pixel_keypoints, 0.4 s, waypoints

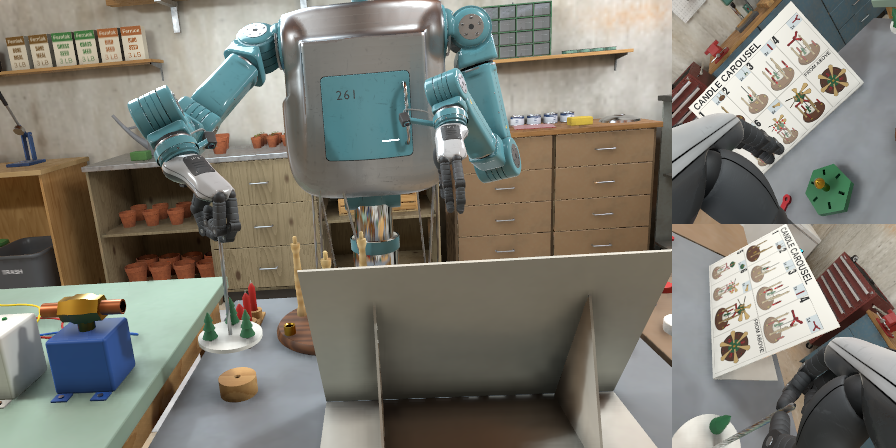R -174 31 833, 7 97 25, 69 13 -71, 0, tips 18 36 106, 19 53 108, 6 44 64. L 210 -47 1039, 8 97 25, 5 -25 97, 96, tips 15 12 123, 21 -106 124, 4 -106 125. Base. Camera 469, -8 -97 -25

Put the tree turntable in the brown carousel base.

R374405506382522506389525506t501503499i501497498m500500500 L609364500 B500500500
